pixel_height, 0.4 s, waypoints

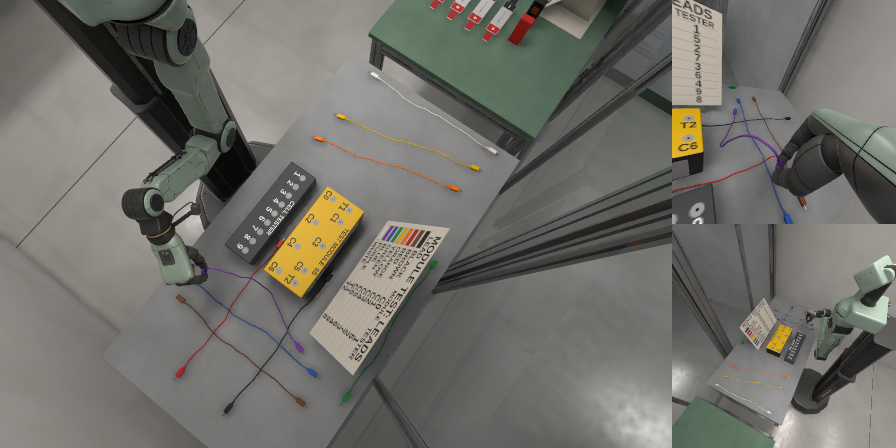R -356 1104 118, 19 98 -5, 10 -7 -99, 1, tips 19 42 149, 22 69 151, 8 54 75, -13 52 67. Base. Camera 1289, 0 98 22, 100 0 0

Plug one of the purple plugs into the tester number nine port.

R211274103500500500499t505518494i503482493m500500500r500500500 B500500500
